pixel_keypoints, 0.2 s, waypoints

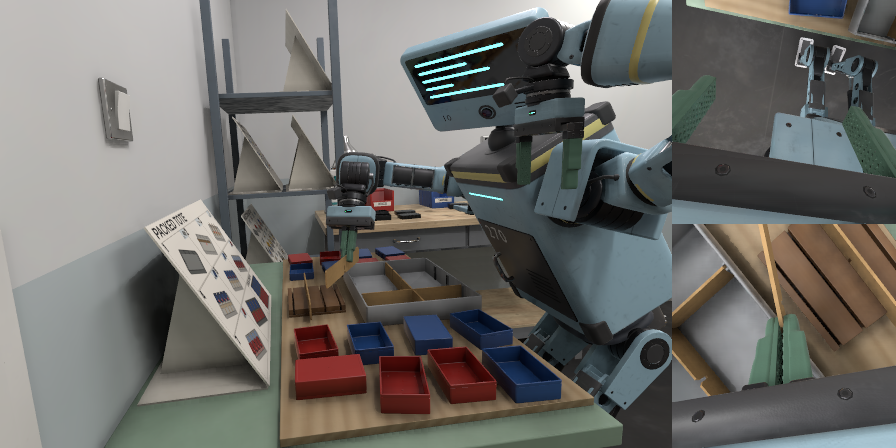R 27 78 935, -10 96 -25, -94 -1 34, 2. L 342 -73 642, 5 99 16, -9 -16 98, 110. Base. Camera 344, -5 -99 -16

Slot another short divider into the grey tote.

R526476498521548501516547501 L709319500 B500500500
